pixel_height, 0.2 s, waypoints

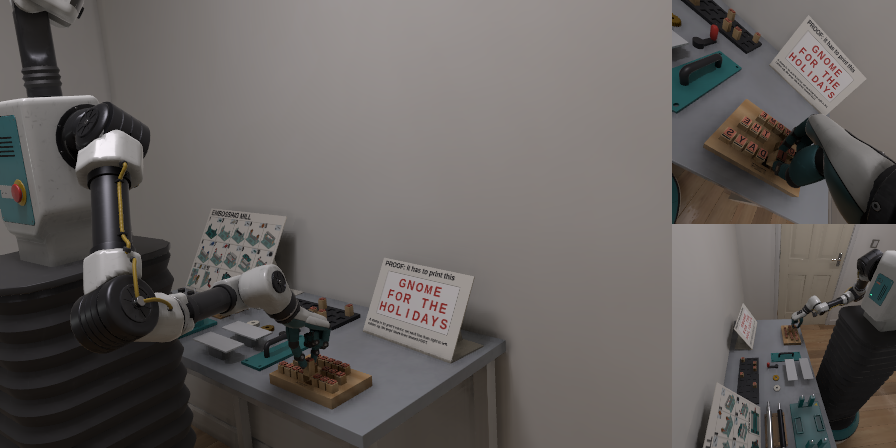R -102 518 1159, 0 100 0, 70 0 71, 4, tips 16 34 124, 17 61 125, 7 45 63, -10 43 56, -22 42 51. Base. Camera 595, -2 20 98, 100 8 0

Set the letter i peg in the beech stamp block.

R308358076500500500496t502516495i502485495m500500500r500500500l501500500 B500500500
